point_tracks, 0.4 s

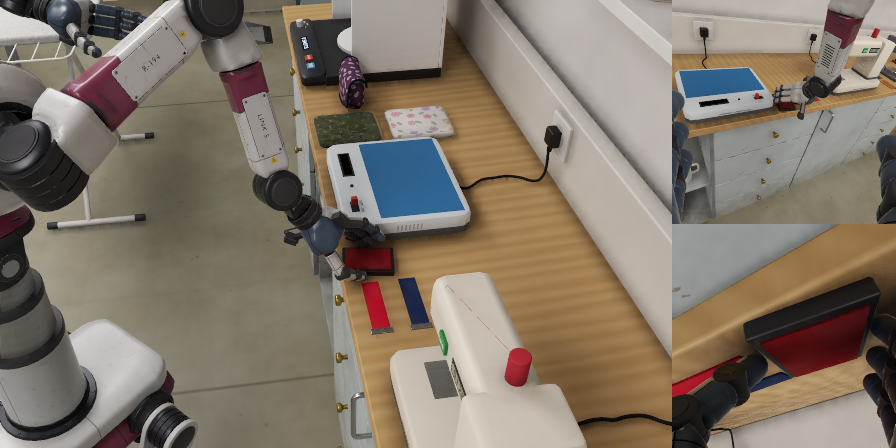R 49 77 1329, 65 60 47, 23 -74 63, 68, tips 0 -21 145, 23 66 147, 0 65 147, -23 65 147. L -413 -350 1347, 89 42 -16, -37 47 -80, 126, tips 0 76 145, 23 -74 147, 0 -74 147, -23 -74 147. Camera 920, -1 -78 -63
0: (319.2, 225.9, 1.272)
1: (356.1, 282.8, 1.301)
2: (365.9, 246.1, 1.356)
3: (0.000, -0.021, 0.145)
4: (0.023, 0.066, 0.147)
5: (0.000, 0.065, 0.147)
6: (-0.023, 0.065, 0.147)
10: (66.1, 15.5, 1.366)
11: (93.5, 49.9, 1.288)
12: (141.0, 29.4, 1.405)
13: (0.000, 0.076, 0.145)
14: (0.023, -0.074, 0.147)
15: (0.000, -0.074, 0.147)
16: (-0.023, -0.074, 0.147)

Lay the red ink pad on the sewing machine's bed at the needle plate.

0: (319.4, 226.4, 1.273)
1: (356.5, 281.7, 1.304)
2: (365.6, 247.8, 1.355)
3: (0.000, -0.011, 0.144)
4: (0.023, 0.049, 0.150)
5: (0.000, 0.066, 0.147)
6: (-0.023, 0.066, 0.147)
10: (66.4, 15.5, 1.367)
11: (93.8, 49.9, 1.289)
12: (141.2, 29.4, 1.405)
